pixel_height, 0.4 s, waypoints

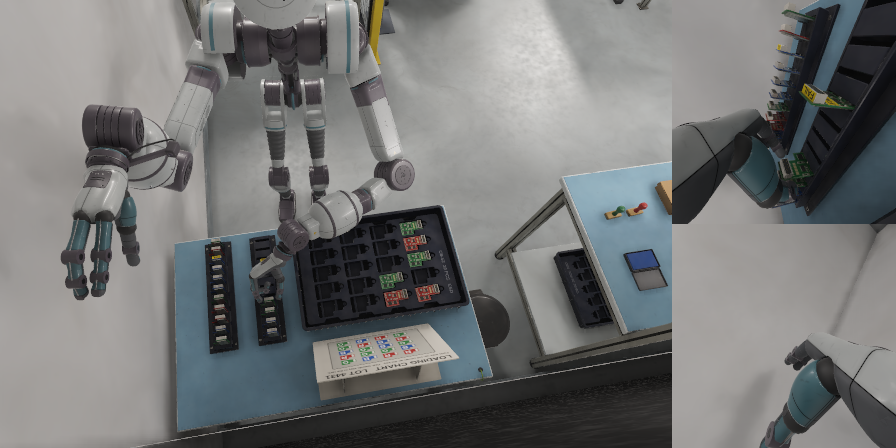R -344 677 210, 4 58 -81, 2 -81 -58, 119, tips 21 -14 152, 30 130 154, 6 130 154. L -208 1491 370, 12 69 -71, 99 -1 15, 26, tips 22 -26 153, 22 -90 155, 9 -54 92. Base. Camera 1582, 2 92 40, 100 -2 0

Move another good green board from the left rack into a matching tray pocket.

R113270904501500500500t500500500i500500500m500500500 L268296089500499501496t500496500i501504500m500500500 B500500500
